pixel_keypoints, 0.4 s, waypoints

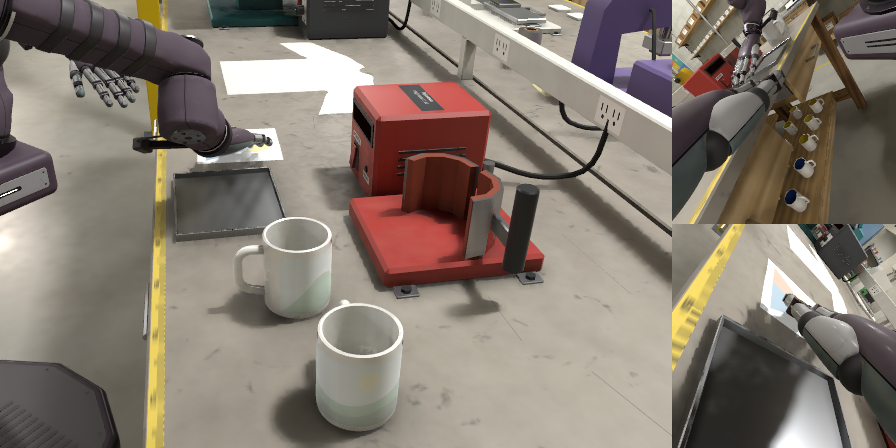R -173 -48 1090, 14 76 63, 7 -64 76, 31, tips 61 118 82, 27 159 110, 4 170 116, -18 161 111, -42 136 96. L -493 -225 1350, 17 94 28, -63 -12 77, 31, tips 61 -118 83, 27 -159 110, 4 -170 116, -18 -161 111, -41 -136 96. Camera 1366, 3 -86 -50

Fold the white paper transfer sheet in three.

R378374505392479503399449506t500500500i500500500m500500500r500500500l500500500 L247249500257337502267337498i500500500m500500500r500500500l500499499
